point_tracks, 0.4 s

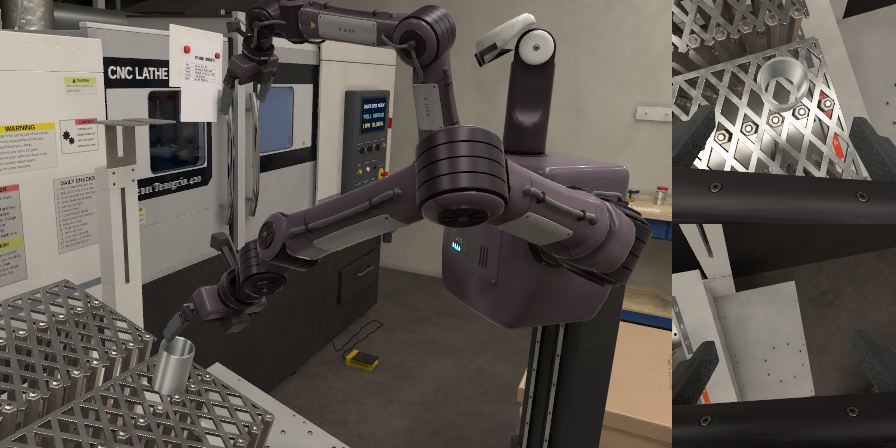R -212 -281 1368, -31 70 64, 60 -38 70, 110. L -226 176 1003, -56 54 63, 73 -3 68, 110. Camera 1656, 4 -97 -25
0: (254.8, 55.6, 1.290)
1: (222.5, 108.2, 1.322)
2: (262.5, 94.9, 1.413)
10: (234.2, 294.2, 0.927)
11: (234.3, 321.2, 1.047)
12: (166.4, 333.0, 0.958)

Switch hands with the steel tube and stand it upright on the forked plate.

0: (255.5, 59.0, 1.293)
1: (222.5, 111.2, 1.322)
2: (260.4, 97.5, 1.417)
10: (230.3, 302.5, 0.937)
11: (230.1, 328.2, 1.057)
12: (162.9, 340.8, 0.967)
